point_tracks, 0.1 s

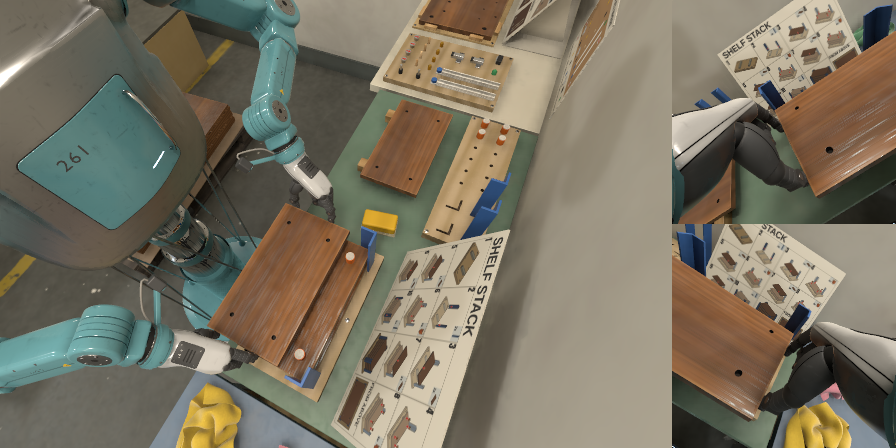R -192 228 638, 18 24 95, 89 36 -26, 50, tips 16 2 125, 15 91 125, 6 43 74. L -50 -26 753, -3 62 79, -88 -38 27, 50, tips 15 -3 124, 15 -91 126, 6 -44 74. Base. Camera 808, -6 -45 -89
0: (196.5, 352.6, 0.524)
1: (217.6, 336.5, 0.647)
2: (248.1, 353.6, 0.629)
3: (0.016, 0.002, 0.125)
4: (0.015, 0.091, 0.125)
5: (0.006, 0.043, 0.074)
10: (311.2, 171.0, 0.659)
11: (299.0, 205.3, 0.762)
12: (326.4, 217.1, 0.744)
13: (0.015, -0.003, 0.124)
14: (0.015, -0.091, 0.126)
15: (0.006, -0.044, 0.074)
base: (0.000, 0.000, 0.000)

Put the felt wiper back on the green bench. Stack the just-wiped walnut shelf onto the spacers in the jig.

0: (198.6, 347.6, 0.525)
1: (220.0, 331.9, 0.649)
2: (250.0, 348.1, 0.631)
3: (0.026, 0.004, 0.125)
4: (0.019, 0.091, 0.126)
10: (309.1, 172.5, 0.655)
11: (296.6, 207.3, 0.758)
12: (323.9, 219.6, 0.739)
13: (0.022, -0.003, 0.124)
14: (0.021, -0.091, 0.126)
base: (0.001, -0.014, 0.000)
